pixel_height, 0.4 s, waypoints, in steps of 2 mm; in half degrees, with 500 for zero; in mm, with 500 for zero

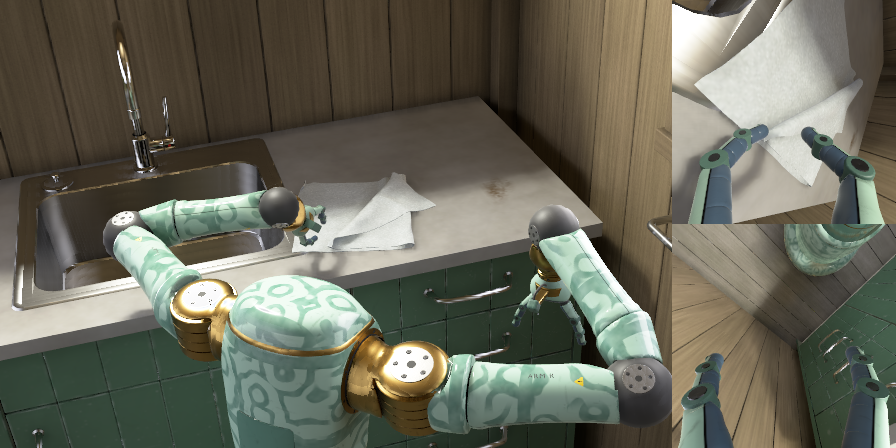R 246 870 1094, 0 100 0, -86 0 51, 83, tips 0 -50 96, 0 49 97. L -97 901 1460, 31 68 66, 50 -71 50, 23, tips 0 18 96, 0 -16 97. Camera 1856, -4 52 85, 100 7 0

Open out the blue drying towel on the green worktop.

R547329493500500500500 L319229477510529516501t500499500i500499500
